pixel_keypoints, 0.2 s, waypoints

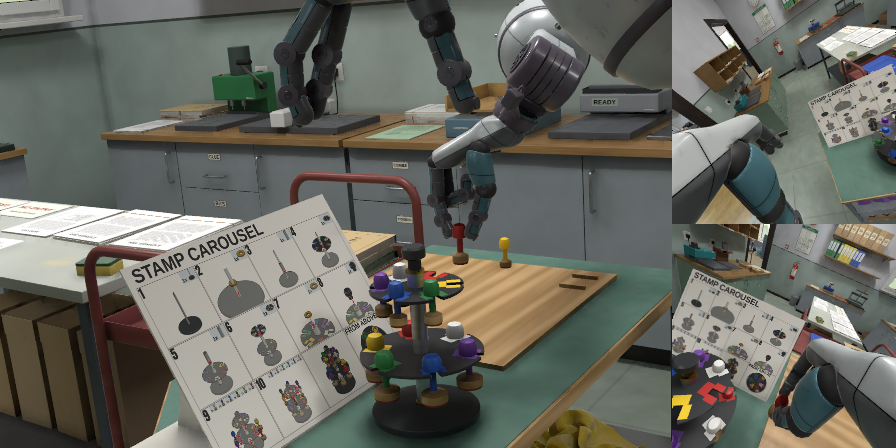R 182 3 1377, -2 99 11, -80 -8 59, 7, tips 21 38 153, 24 75 155, 9 56 78. L 42 -110 815, 10 96 24, 93 0 -38, 119, tips 21 14 152, 30 -130 154, 6 -130 154. Base. Camera 590, -10 -96 -25

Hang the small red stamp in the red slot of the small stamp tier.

R615401466618527468607525465t501507498i501492498m500500500 L535119500623306501474316501 B500500500
